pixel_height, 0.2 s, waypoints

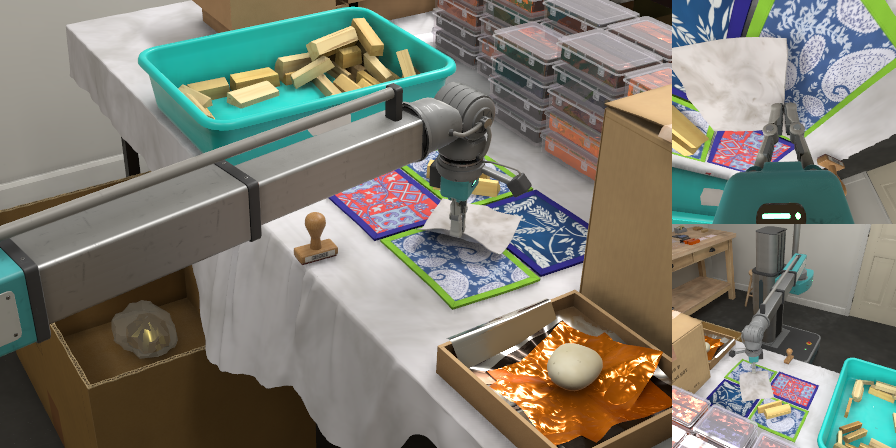R 177 840 1344, 2 100 4, -44 4 -90, 1. Camera 888, 0 53 85, 100 1 0

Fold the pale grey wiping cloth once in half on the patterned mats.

R460221048500500500499
